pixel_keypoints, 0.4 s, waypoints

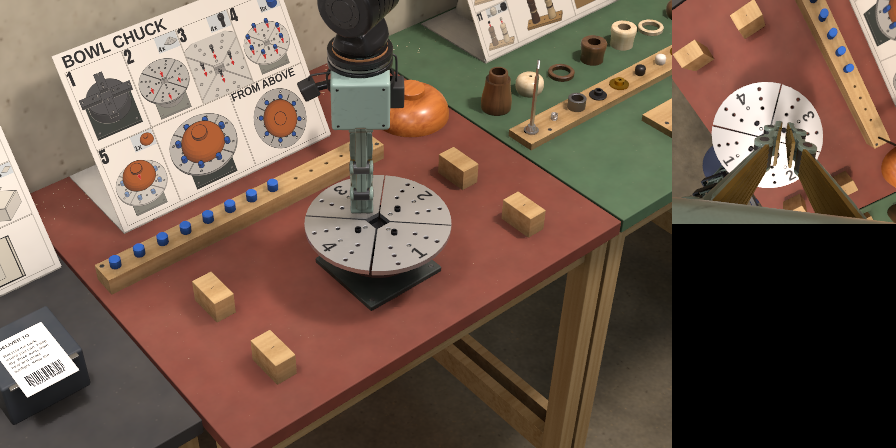R 39 -42 1688, 2 76 65, 1 -65 76, 9. Camera 1192, -3 -76 -65

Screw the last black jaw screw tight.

R524360500522467498527445501
